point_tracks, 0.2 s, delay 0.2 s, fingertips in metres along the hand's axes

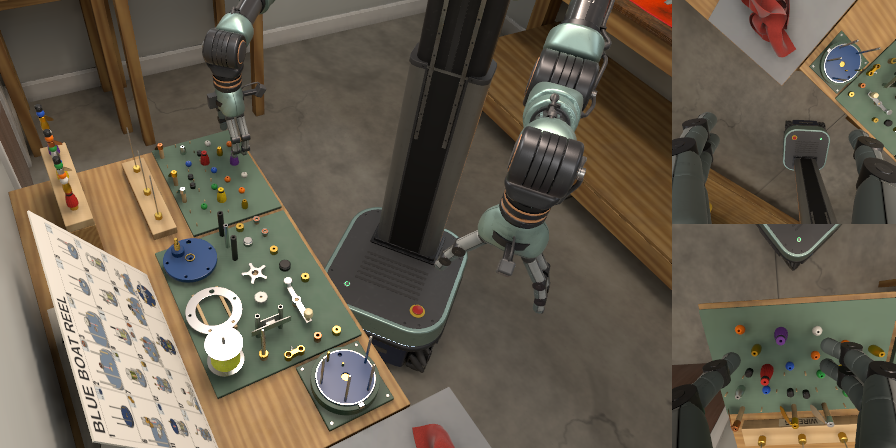R -239 -196 1385, -7 66 75, 47 68 -56, 80, tips 0 -53 146, 12 44 147, -12 44 147. L 226 82 879, -7 66 75, -92 -34 21, 126, tips 0 75 145, 12 -74 147, -12 -74 147. Base. Camera 1007, 7 -66 -75
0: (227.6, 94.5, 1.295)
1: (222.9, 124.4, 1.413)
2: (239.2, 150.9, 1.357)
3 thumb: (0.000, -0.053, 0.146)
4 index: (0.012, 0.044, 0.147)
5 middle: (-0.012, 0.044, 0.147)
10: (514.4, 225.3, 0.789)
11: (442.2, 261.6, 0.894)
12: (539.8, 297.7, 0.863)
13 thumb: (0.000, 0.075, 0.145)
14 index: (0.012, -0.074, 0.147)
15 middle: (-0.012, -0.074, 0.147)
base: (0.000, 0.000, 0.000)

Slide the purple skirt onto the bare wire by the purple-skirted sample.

0: (228.7, 97.3, 1.309)
1: (226.2, 130.4, 1.419)
2: (237.8, 148.8, 1.380)
3 thumb: (0.000, -0.039, 0.146)
4 index: (0.012, 0.026, 0.147)
5 middle: (-0.012, 0.026, 0.147)
10: (514.4, 225.4, 0.789)
11: (442.2, 261.7, 0.894)
12: (539.7, 297.8, 0.863)
